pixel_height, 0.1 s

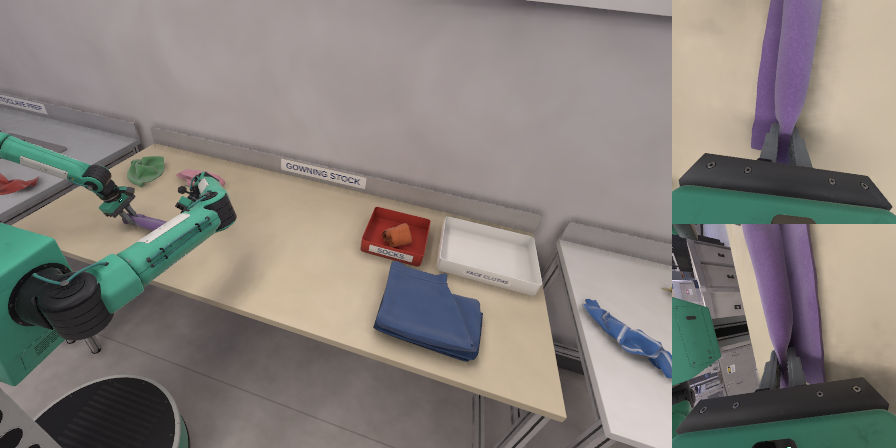R -531 875 1011, -44 59 -68, 19 80 58, 11. L -712 879 1064, 26 95 15, -31 22 -92, 15. Base. Camera 901, 4 62 78, 100 -7 0

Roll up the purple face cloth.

R176230026499500500496 L133219023500500500492 B500500500
